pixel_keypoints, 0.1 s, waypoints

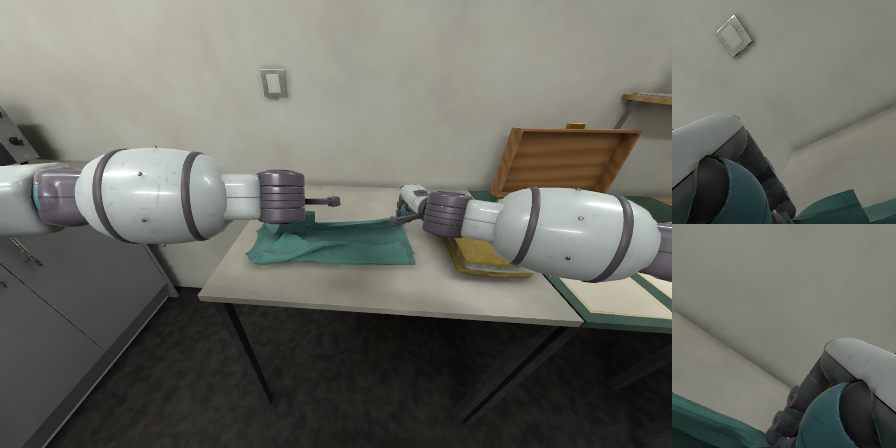R 208 -23 699, 2 45 89, 3 -89 45, 0, tips 20 48 154, 31 62 155, 6 63 154. L -129 -37 629, -12 50 86, 26 85 -46, 0, tips 19 -49 154, 25 -67 155, 5 -62 154. Base. Head 3 35. Camera 443, 0 -82 -57

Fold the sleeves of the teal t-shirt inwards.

R576464493565497499565488498t505534485i497477490m501491495 L451455490454497493452489492t506466486i504522490m502510495 B500500500 E501501
